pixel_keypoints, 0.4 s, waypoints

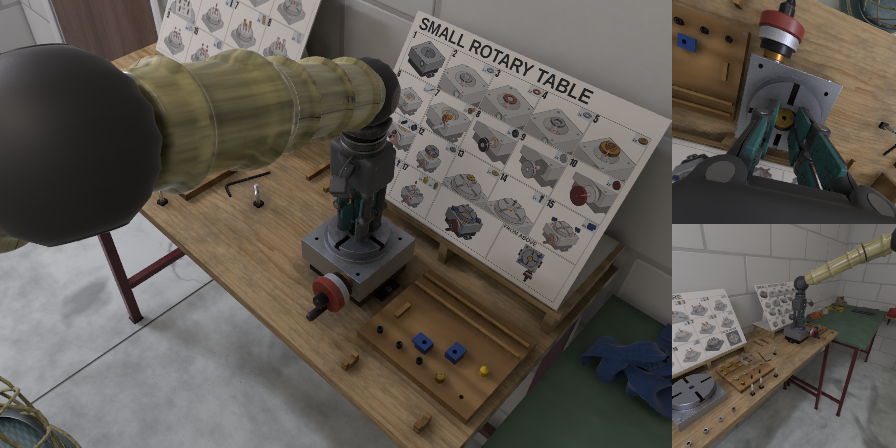R 36 -7 945, -1 70 72, -72 -50 48, 23. Base. Camera 1650, 0 -70 -71

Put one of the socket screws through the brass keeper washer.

R527398469536497477513486467
